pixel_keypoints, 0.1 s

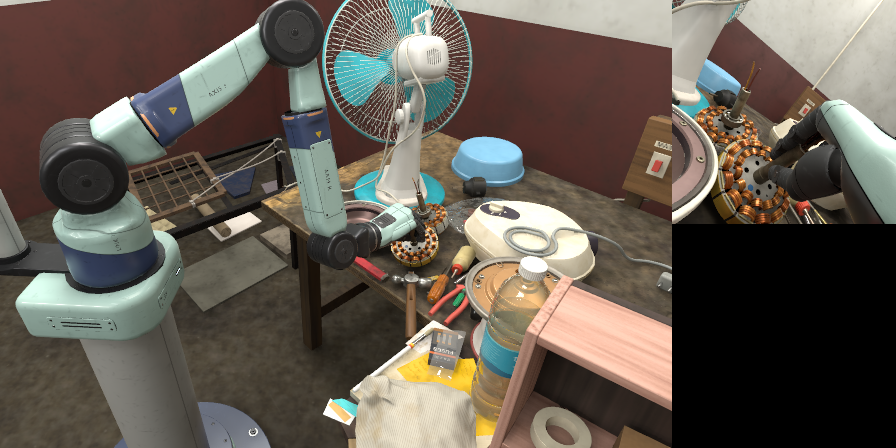R 164 20 1067, 56 36 75, 58 -82 -3, 3, tips 16 36 124, 21 56 127, 4 54 127, -13 47 122, -27 49 110. Camera 703, -1 -82 -57

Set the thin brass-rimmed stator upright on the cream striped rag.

R547477494571512494575502495t504531486i498478491m501489494r500500500l500500500
